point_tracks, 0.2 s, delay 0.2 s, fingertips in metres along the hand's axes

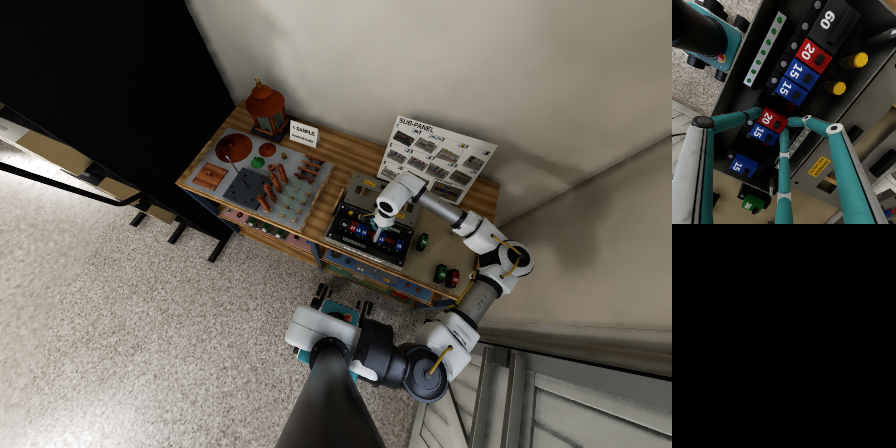R 179 30 964, 2 37 93, 36 -87 34, 30, tips 0 -43 201, 10 6 202, -8 6 202. Base. Camera 988, 0 -37 -93
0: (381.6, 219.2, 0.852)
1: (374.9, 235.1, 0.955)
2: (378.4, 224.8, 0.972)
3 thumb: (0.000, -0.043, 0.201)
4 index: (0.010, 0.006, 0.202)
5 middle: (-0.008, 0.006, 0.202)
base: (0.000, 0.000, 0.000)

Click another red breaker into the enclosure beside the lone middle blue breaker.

0: (381.3, 219.5, 0.850)
1: (375.0, 234.1, 0.955)
2: (377.6, 226.3, 0.967)
3 thumb: (0.000, -0.027, 0.196)
4 index: (0.007, 0.002, 0.197)
5 middle: (-0.013, 0.005, 0.198)
